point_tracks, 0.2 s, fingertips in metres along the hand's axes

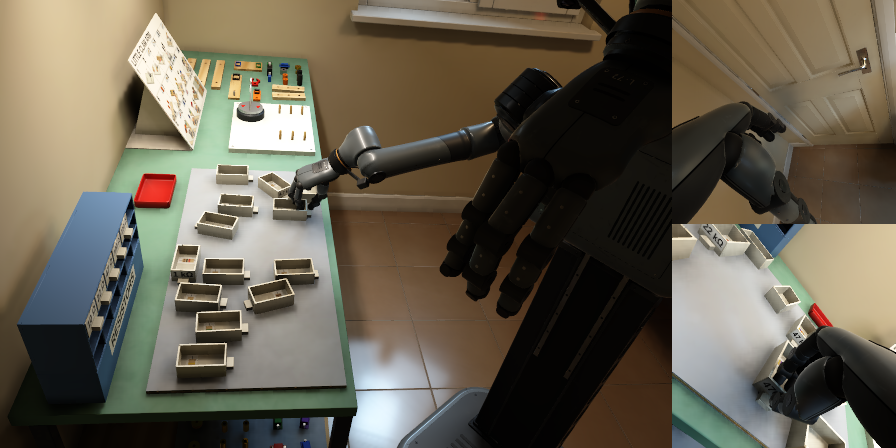R -76 -49 1321, -21 67 71, -97 -6 -24, 9, tips 17 34 124, 25 59 125, 6 60 125, -13 40 66. L 135 11 390, -10 79 61, 75 -34 57, 96, tips 17 13 122, 29 -106 123, 6 -107 125, -18 -107 121. Camera 812, 11 -79 -61
0: (313.8, 168.5, 1.235)
1: (310.7, 204.0, 1.325)
2: (299.5, 203.3, 1.318)
3 thumb: (0.017, 0.034, 0.124)
4 index: (0.025, 0.059, 0.125)
5 middle: (0.006, 0.060, 0.125)
6 ring: (-0.013, 0.040, 0.066)
10: (576.9, 86.4, 0.318)
11: (554.5, 212.8, 0.424)
12: (468.3, 268.4, 0.357)
13 thumb: (0.017, 0.013, 0.122)
14 index: (0.029, -0.106, 0.123)
15 middle: (0.006, -0.107, 0.125)
16 ring: (-0.018, -0.107, 0.121)

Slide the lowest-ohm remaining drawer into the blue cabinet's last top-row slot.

0: (313.3, 170.4, 1.238)
1: (308.8, 205.6, 1.326)
2: (301.0, 205.1, 1.322)
3 thumb: (0.017, 0.037, 0.124)
4 index: (0.024, 0.052, 0.125)
5 middle: (0.006, 0.055, 0.125)
10: (576.6, 86.4, 0.318)
11: (554.3, 212.8, 0.424)
12: (468.1, 268.4, 0.358)
